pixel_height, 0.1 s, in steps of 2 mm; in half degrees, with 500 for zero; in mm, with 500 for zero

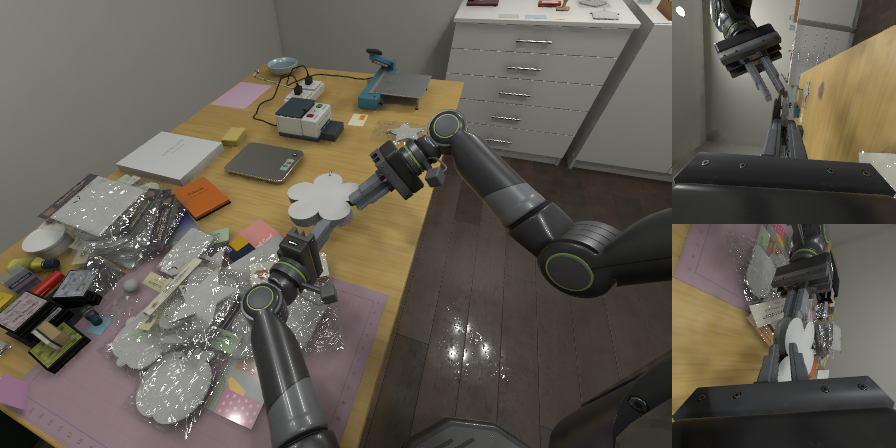R 18 429 469, -80 56 -20, -57 -82 -4, 14. L -45 455 431, 48 -2 87, 5 100 -1, 7. Camera 1352, -5 73 69, 100 6 0

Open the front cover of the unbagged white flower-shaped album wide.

R352202459499500500500 L327223449500500500499
